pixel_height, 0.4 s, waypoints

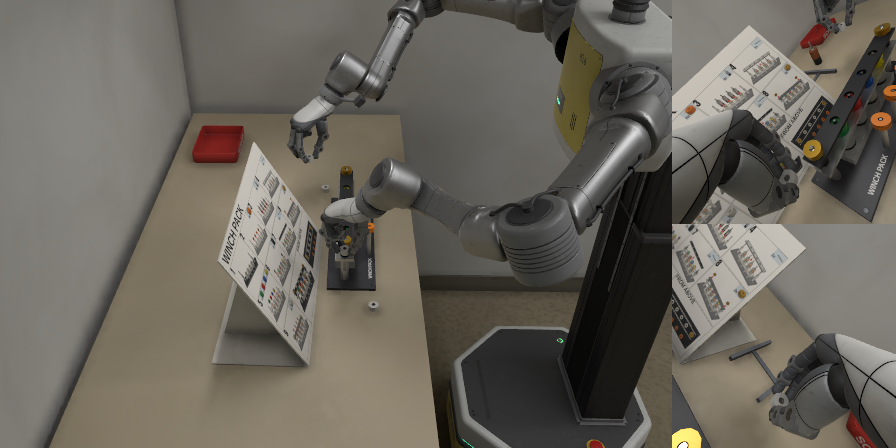R -68 847 1447, -1 100 0, -92 -1 -39, 12, tips 16 37 134, 26 66 136, 6 66 135, -11 47 60. L 17 850 1075, -1 100 0, 86 1 -51, 13, tips 16 -36 134, 25 -65 135, 6 -65 135, -11 -45 61. Base. Camera 988, 0 59 81, 100 0 0

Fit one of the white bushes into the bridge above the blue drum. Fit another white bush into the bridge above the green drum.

R330169149500493499488t500513496i499493498m500494498r500499500 L344222149500500500487t500488496i499506498m500506498r500500500 B500500500
